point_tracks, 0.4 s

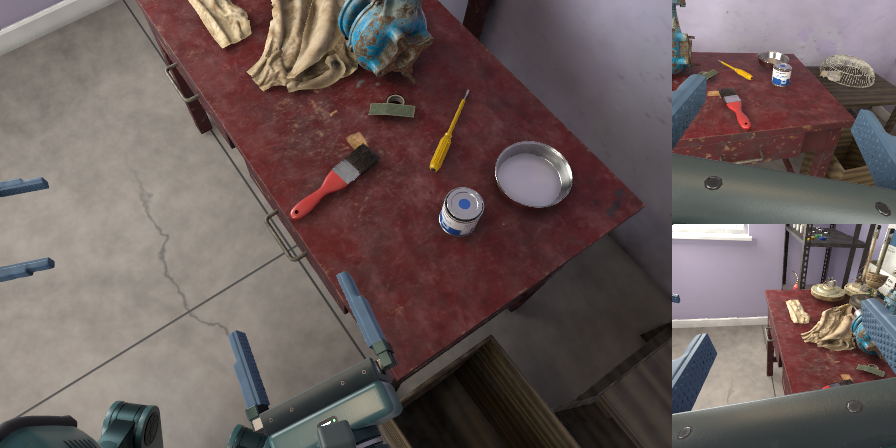R -41 88 514, -39 -81 45, 86 -49 -13, 110. L -411 -1 744, 97 -20 14, 24 92 -32, 110. Camera 981, -3 -41 -91
0: (341.9, 438.3, 0.460)
1: (235.4, 345.8, 0.522)
2: (351.5, 282.7, 0.505)
10: (-53.4, 240.3, 0.728)
11: (42.0, 266.5, 0.724)
12: (36.1, 180.4, 0.765)

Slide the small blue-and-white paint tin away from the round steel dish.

0: (341.9, 438.7, 0.468)
1: (237.0, 347.5, 0.529)
2: (351.4, 285.4, 0.513)
10: (-49.2, 242.5, 0.736)
11: (45.2, 268.5, 0.731)
12: (39.2, 183.2, 0.773)
